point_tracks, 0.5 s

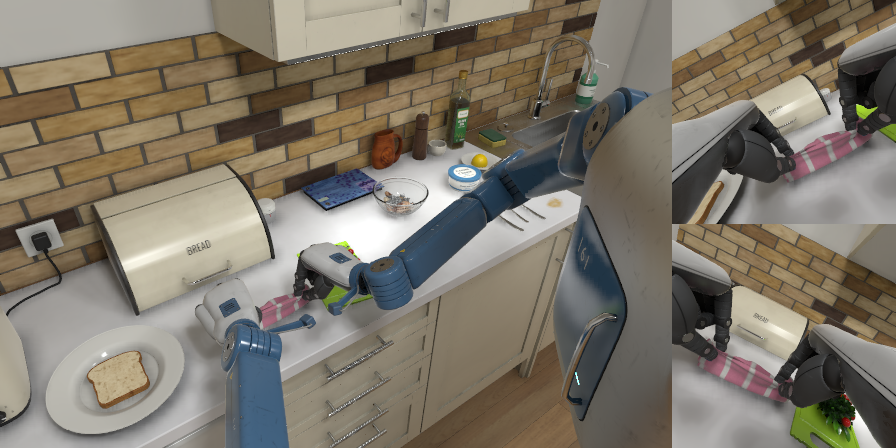R -82 159 1150, -43 57 70, -51 -79 33, 0, tips 11 57 175, 26 68 177, 9 64 89, -14 61 79, -31 59 72. L -203 207 1081, -7 42 91, 52 79 -33, 0, tips 22 -54 178, 28 -73 179, 9 -64 89, -14 -61 80, -31 -59 72. Camera 1765, -2 -82 -58
0: (321.0, 264.7, 1.066)
1: (302.3, 294.3, 1.147)
2: (298.1, 287.2, 1.154)
3: (0.011, 0.057, 0.175)
4: (0.026, 0.068, 0.177)
5: (0.009, 0.064, 0.089)
6: (-0.014, 0.061, 0.079)
7: (-0.031, 0.059, 0.072)
10: (236.7, 302.1, 0.973)
11: (245.1, 320.7, 1.078)
12: (240.9, 313.0, 1.085)
13: (0.022, -0.054, 0.178)
14: (0.028, -0.073, 0.179)
15: (0.009, -0.064, 0.089)
16: (-0.014, -0.061, 0.080)
17: (-0.031, -0.059, 0.072)

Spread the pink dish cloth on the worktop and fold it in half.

0: (329.0, 280.7, 1.058)
1: (313.0, 314.1, 1.133)
2: (308.5, 307.2, 1.141)
3: (0.023, 0.075, 0.171)
4: (0.027, 0.051, 0.170)
5: (0.010, 0.064, 0.089)
6: (-0.015, 0.061, 0.079)
7: (-0.031, 0.059, 0.071)
10: (245.1, 320.6, 0.965)
11: (255.9, 342.7, 1.064)
12: (251.6, 335.1, 1.073)
13: (0.023, -0.078, 0.169)
14: (0.028, -0.049, 0.169)
15: (0.010, -0.063, 0.090)
16: (-0.014, -0.061, 0.079)
17: (-0.030, -0.059, 0.072)
